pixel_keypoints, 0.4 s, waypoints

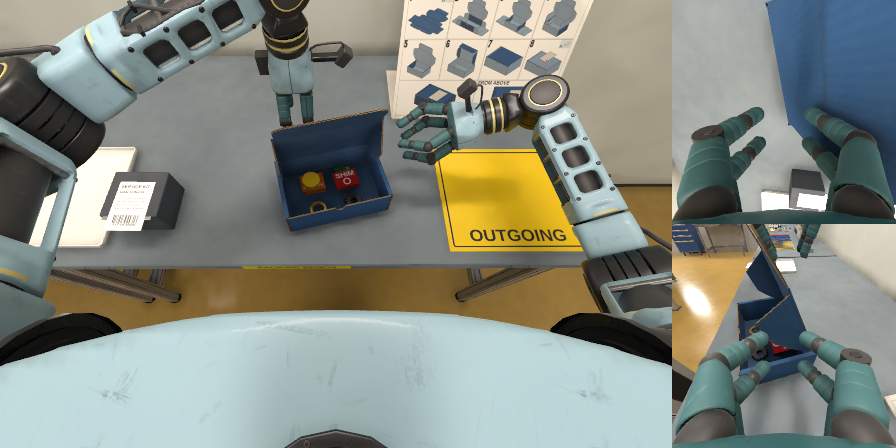R 141 -169 560, -91 15 40, 3 -91 41, 32, tips 18 -24 131, 19 24 131, -19 24 131, -19 -24 131. L -68 -204 518, 0 34 94, 6 94 -34, 42, tips 19 29 131, 19 -29 131, -19 -29 131, -19 29 131. Base. Head 0 66. Camera 1419, 0 -40 -91

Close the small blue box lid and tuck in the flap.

R645403471573418460575394450t500507500i500493500m500494500r500506500 L455200494467319492463285492t500499500i500500500m500500501r500500500 B500500500 E500498
